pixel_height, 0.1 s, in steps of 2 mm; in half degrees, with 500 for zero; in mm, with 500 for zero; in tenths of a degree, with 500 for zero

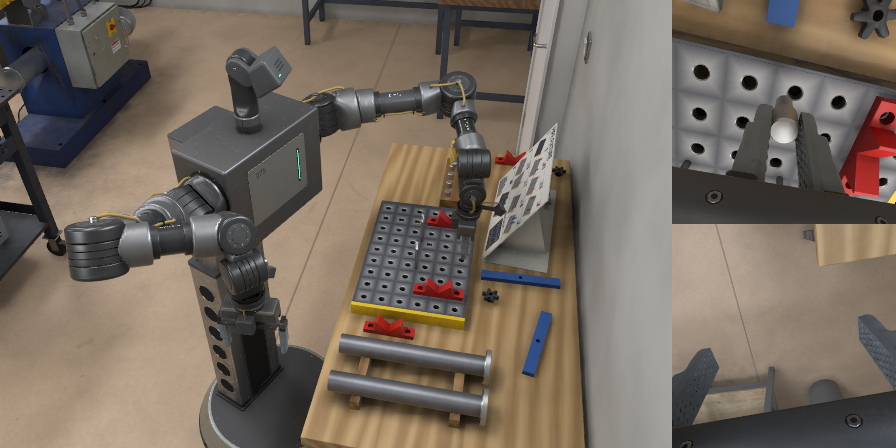R -202 1067 904, 0 100 0, 99 0 -16, 110. L 323 1267 1409, 0 100 0, -23 0 -97, 20. Base. Camera 2238, -2 64 77, 100 3 0

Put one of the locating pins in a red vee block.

R255342586 L461261485500500500481 B500500500
